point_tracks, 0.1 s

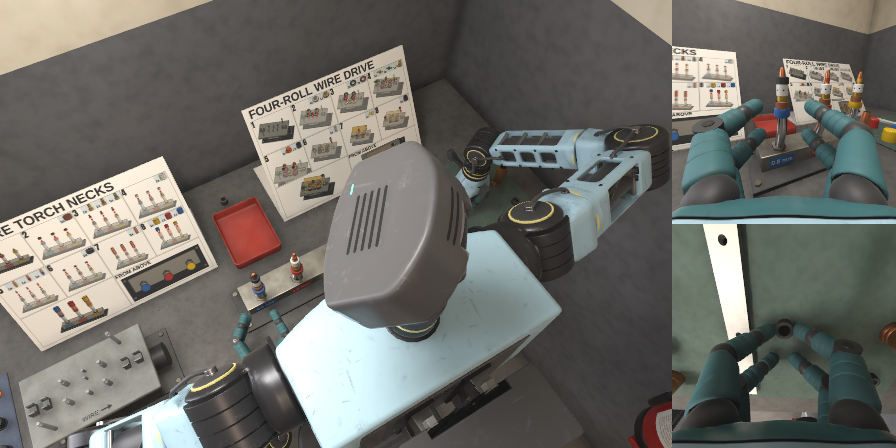R 320 -52 1251, 2 50 86, 85 -46 25, 17, tips 18 -16 131, 19 17 131, -19 13 131, -19 -13 131. L -152 192 1001, -11 -95 30, 99 -11 4, 42, tips 19 29 131, 19 -30 132, -19 -29 131, -19 29 131. Base. Camera 1079, -2 -50 -86
0: (472.6, 174.5, 1.147)
1: (456.4, 205.8, 1.246)
2: (467.9, 199.2, 1.256)
3: (0.018, -0.016, 0.131)
4: (0.019, 0.017, 0.131)
5: (-0.019, 0.013, 0.131)
6: (-0.019, -0.013, 0.131)
10: (264.0, 380.1, 0.965)
11: (275.2, 316.3, 1.002)
12: (244.4, 319.8, 1.000)
13: (0.019, 0.029, 0.131)
14: (0.019, -0.030, 0.132)
15: (-0.019, -0.029, 0.131)
16: (-0.019, 0.029, 0.131)
base: (0.000, 0.000, 0.000)

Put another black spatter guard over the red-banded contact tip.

0: (472.6, 174.5, 1.147)
1: (456.1, 206.1, 1.246)
2: (468.3, 199.0, 1.256)
3: (0.018, -0.017, 0.131)
4: (0.019, 0.018, 0.131)
5: (-0.019, 0.008, 0.131)
6: (-0.019, -0.009, 0.131)
10: (264.1, 380.0, 0.965)
11: (275.2, 316.3, 1.002)
12: (244.5, 319.8, 1.000)
14: (0.019, -0.029, 0.131)
15: (-0.019, -0.028, 0.131)
